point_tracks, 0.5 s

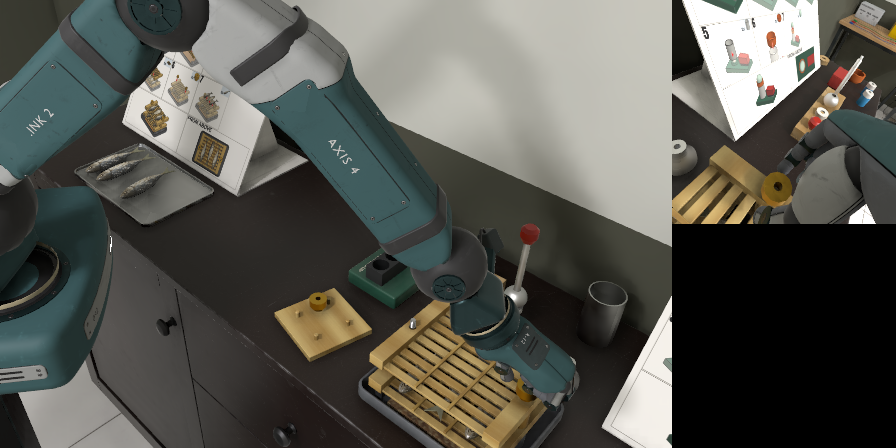R 230 194 802, 8 55 83, 81 45 -38, 23, tips 15 21 124, 15 74 125, 6 43 74. Base. Camera 1597, 1 -80 -60
0: (545.1, 345.1, 0.703)
1: (511.1, 375.3, 0.811)
2: (544.1, 394.8, 0.794)
3: (0.015, 0.021, 0.124)
4: (0.015, 0.074, 0.125)
5: (0.006, 0.043, 0.074)
base: (0.000, 0.000, 0.000)

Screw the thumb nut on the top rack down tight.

0: (562.7, 316.5, 0.727)
1: (510.7, 380.1, 0.804)
2: (546.1, 387.8, 0.802)
3: (0.015, 0.020, 0.124)
5: (0.006, 0.044, 0.074)
